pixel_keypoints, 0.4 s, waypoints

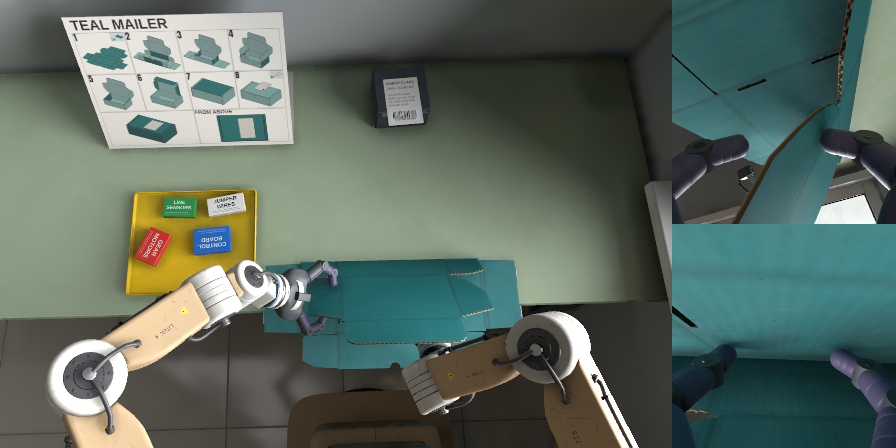R 175 140 1101, -3 -54 84, -100 4 -1, 72, tips 0 -44 146, 0 44 147. L -9 149 1038, 62 21 76, 21 -97 9, 49, tips 0 33 133, 0 -32 130. Base. Camera 1930, 0 -30 -96

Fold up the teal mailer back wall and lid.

R592661507605599507559601507t500501500i500504501 L455611504498598505490643507t500498499i500500500 B500500500
